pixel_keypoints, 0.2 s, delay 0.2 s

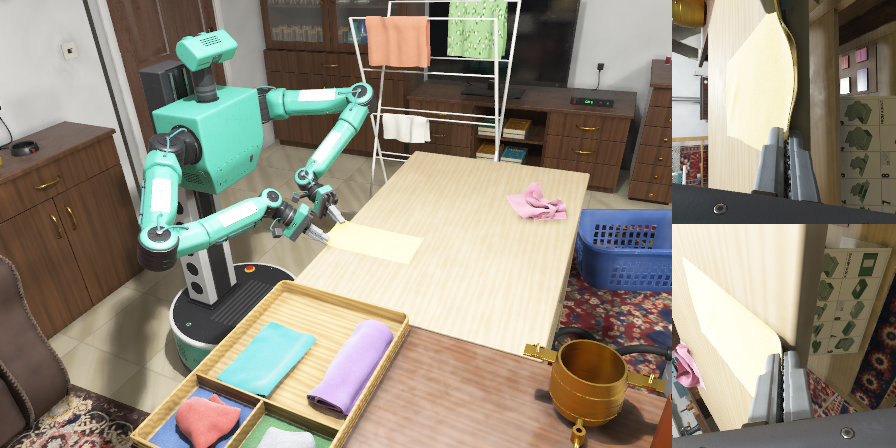R -36 47 1652, 83 53 19, -55 68 49, 2. L 16 -8 1748, 57 69 -44, -18 64 75, 2. Base. Camera 1668, -7 -86 -51

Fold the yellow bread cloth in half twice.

R455490499489518501486522498 L484456497503495497504491501 B500500500
